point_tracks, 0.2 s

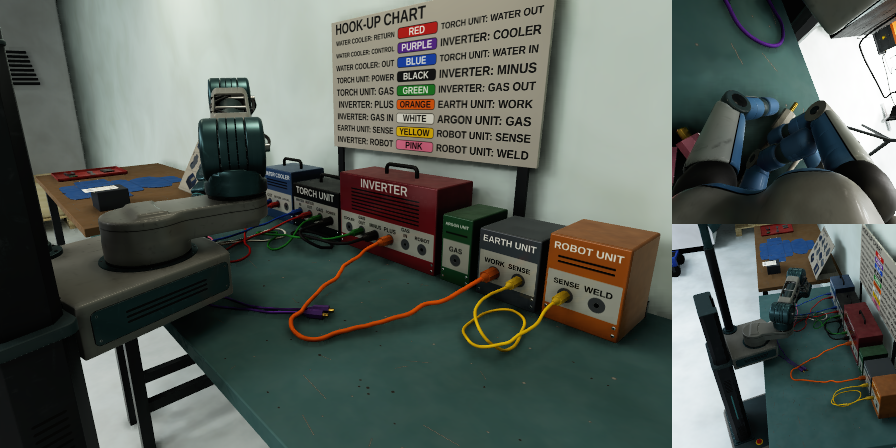R -402 91 1056, -26 83 -49, -93 -8 36, 25, tips 0 -22 157, -13 0 128, 0 22 158, 24 0 97. Base. Camera 391, -2 -96 -28
0: (190.8, 219.5, 1.115)
1: (177.3, 261.3, 1.048)
2: (162.5, 259.2, 1.064)
3: (0.000, -0.022, 0.157)
4: (-0.013, 0.000, 0.128)
5: (0.000, 0.022, 0.158)
6: (0.024, 0.000, 0.097)
base: (0.000, 0.000, 0.000)

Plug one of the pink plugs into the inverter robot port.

0: (190.6, 220.2, 1.115)
1: (177.0, 261.9, 1.047)
2: (162.2, 259.8, 1.063)
4: (-0.013, 0.000, 0.129)
5: (0.000, 0.022, 0.157)
6: (0.024, 0.000, 0.099)
